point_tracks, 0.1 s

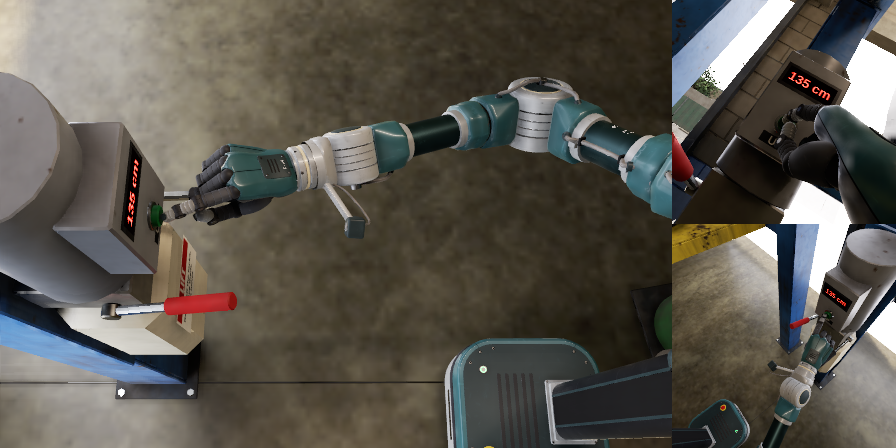R -182 -12 841, -86 43 29, -38 -15 -91, 0, tips 33 78 94, 28 110 121, 5 40 64, -10 38 59, -22 37 55. Camera 2050, 0 -32 -95
0: (271.5, 172.0, 0.807)
1: (199.3, 215.3, 0.850)
2: (190.4, 212.7, 0.832)
3: (0.033, 0.078, 0.094)
4: (0.028, 0.110, 0.121)
5: (0.005, 0.040, 0.064)
6: (-0.010, 0.038, 0.059)
7: (-0.022, 0.037, 0.055)

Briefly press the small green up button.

0: (282.1, 171.5, 0.806)
1: (209.9, 214.7, 0.851)
2: (201.0, 212.1, 0.833)
3: (0.033, 0.078, 0.095)
4: (0.028, 0.113, 0.120)
